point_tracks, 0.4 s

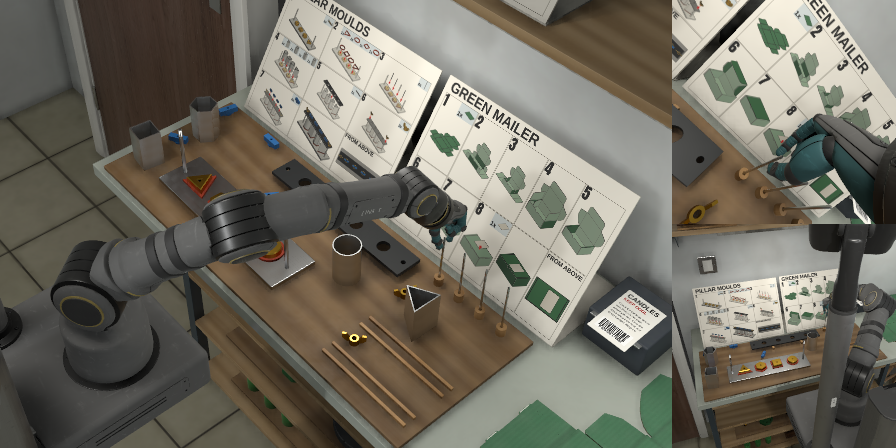R 187 28 1704, -1 70 71, 75 -46 47, 5, tips 12 27 105, 13 52 105, 5 37 62. Base. Camera 1349, 1 -70 -71
0: (450.3, 188.3, 1.618)
1: (438.8, 242.6, 1.698)
2: (449.0, 235.8, 1.709)
3: (0.012, 0.027, 0.105)
4: (0.013, 0.052, 0.105)
5: (0.005, 0.037, 0.062)
base: (0.000, 0.000, 0.000)

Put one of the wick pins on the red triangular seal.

0: (450.3, 188.4, 1.618)
1: (439.9, 241.9, 1.699)
2: (448.0, 236.4, 1.708)
3: (0.012, 0.034, 0.105)
4: (0.014, 0.044, 0.106)
5: (0.005, 0.036, 0.062)
